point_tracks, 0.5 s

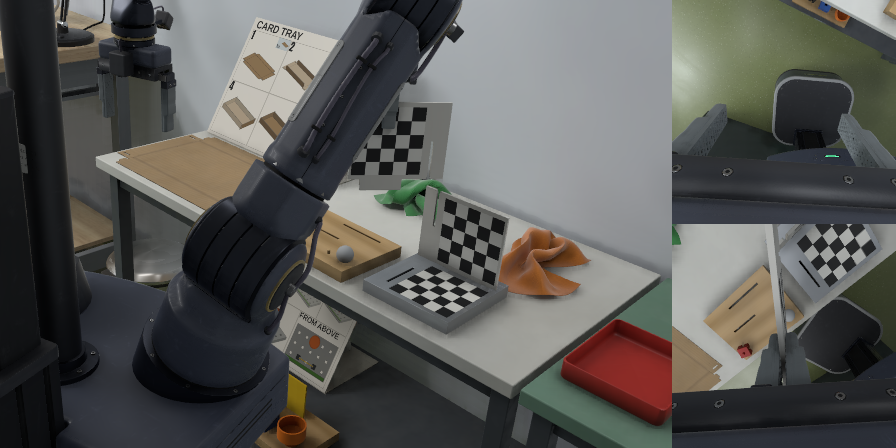R 82 -165 1254, -7 90 44, 17 44 -88, 3. L -327 -177 1309, -7 90 43, 90 24 -37, 110. Camera 660, 7 -90 -43
0: (394.7, 42.7, 1.202)
1: (385.1, 116.1, 1.264)
2: (388.5, 121.0, 1.244)
10: (133.7, 42.8, 1.258)
11: (169.0, 123.3, 1.285)
12: (105.3, 107.9, 1.333)

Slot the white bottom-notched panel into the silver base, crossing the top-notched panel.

0: (417.7, 39.7, 1.167)
1: (404.0, 116.0, 1.226)
2: (413.3, 119.8, 1.212)
10: (133.6, 42.8, 1.257)
11: (169.0, 123.3, 1.286)
12: (105.3, 107.9, 1.333)
